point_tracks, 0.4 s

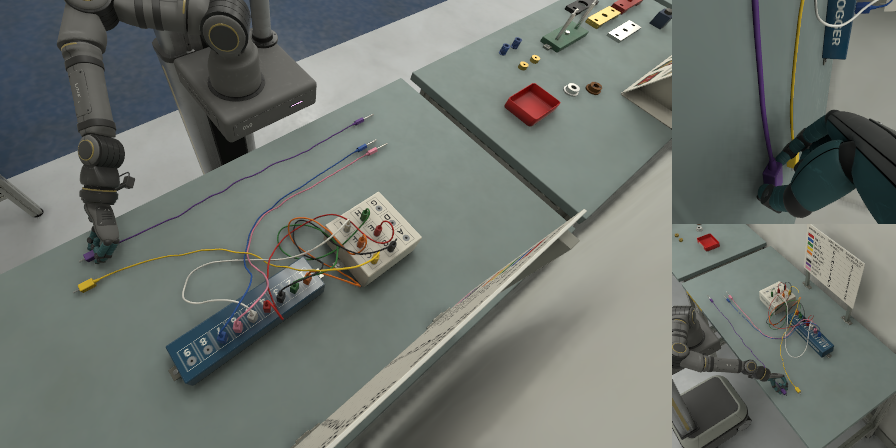R -516 62 752, -62 69 37, 61 72 -32, 13, tips 13 21 104, 13 58 105, 5 36 62. Base. Camera 747, 10 -48 -87
0: (116.0, 212.6, 0.708)
1: (91.1, 246.4, 0.758)
2: (97.2, 258.0, 0.747)
3: (0.013, 0.021, 0.104)
4: (0.013, 0.058, 0.105)
5: (0.005, 0.036, 0.062)
base: (0.000, 0.000, 0.000)

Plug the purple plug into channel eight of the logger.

0: (115.7, 212.8, 0.709)
1: (91.5, 247.7, 0.758)
2: (96.1, 256.6, 0.749)
3: (0.013, 0.029, 0.102)
4: (0.014, 0.050, 0.103)
5: (0.005, 0.036, 0.061)
